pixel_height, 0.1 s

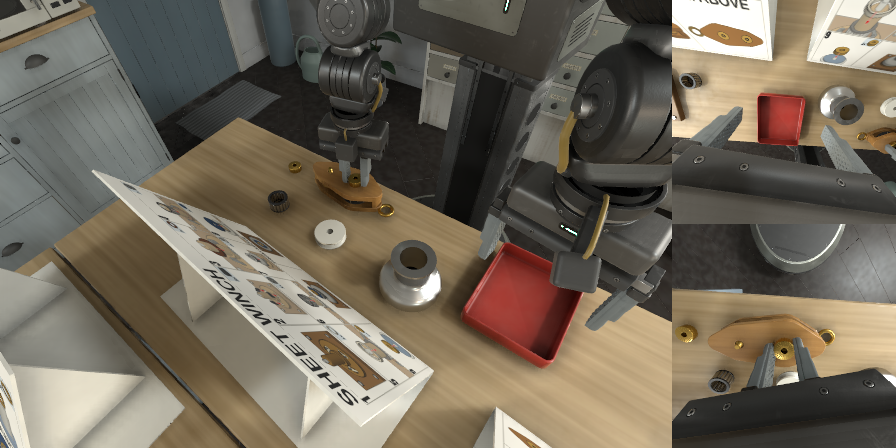R -1 488 509, 0 100 0, 93 0 -36, 26. L 187 353 198, 0 100 0, -68 0 73, 110. Base. Camera 546, -6 78 63, 100 8 0

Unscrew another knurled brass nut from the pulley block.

R355178054500444500474 L538279192 B500500500
